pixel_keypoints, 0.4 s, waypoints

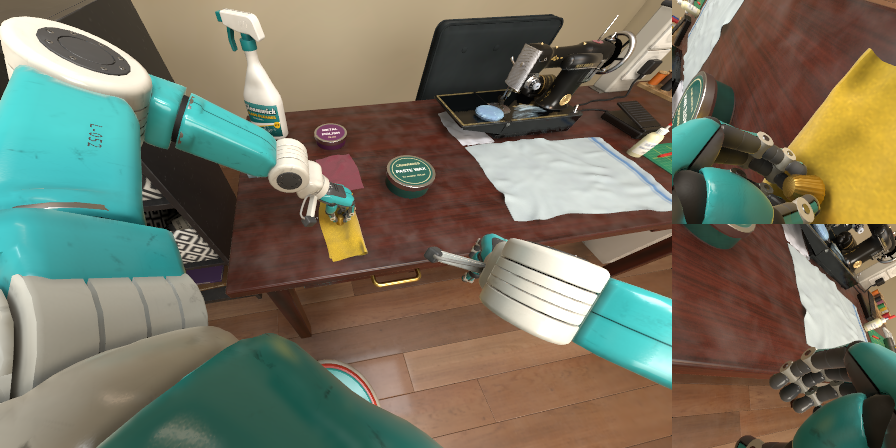R 198 61 328, 5 52 85, 58 -71 40, 30, tips 10 11 82, 14 50 82, 3 51 83, -8 51 80, -18 53 72. L 9 -11 455, 0 59 81, -97 20 -15, 9, tips 9 -21 82, 14 -40 83, 2 -39 83, -8 -34 81, -18 -35 72. Camera 1137, 0 -58 -81

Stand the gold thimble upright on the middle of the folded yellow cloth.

R688497500629579503639543497t500500500i500499500m500499500r500500500l500500500 L505428518499496516508492513t501491497i499507498m500502499l500500500
